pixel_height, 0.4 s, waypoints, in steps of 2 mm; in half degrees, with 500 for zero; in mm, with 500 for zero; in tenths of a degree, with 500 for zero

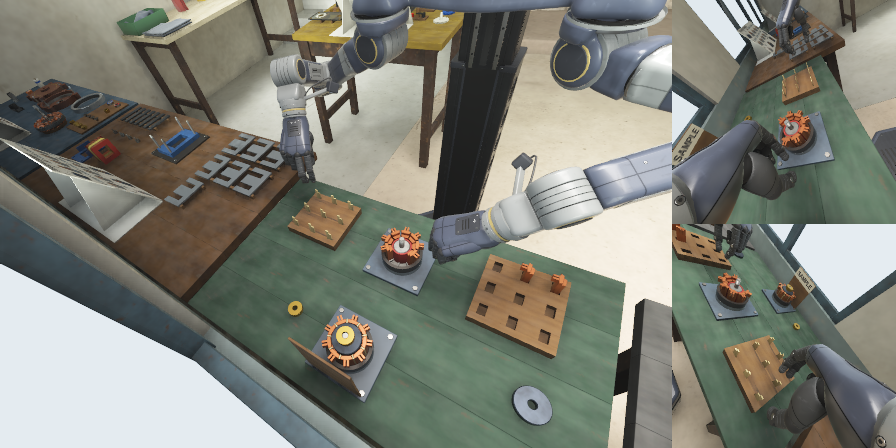R -157 513 613, 0 100 0, -4 0 -100, 52, tips 15 14 124, 24 81 126, 6 80 125, -10 40 66, -21 39 59. L 138 536 340, -1 99 11, 97 4 -24, 8, tips 15 -30 124, 15 -63 126, 6 -44 74, -10 -40 66, -21 -39 60. Base. Camera 1441, -13 77 63, 99 17 0

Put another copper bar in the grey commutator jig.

R310168464500500500499t500501500r500500500l500500499 L466249453497550500501t499500500i500499500m500500500r500500500l500500500 B500500500
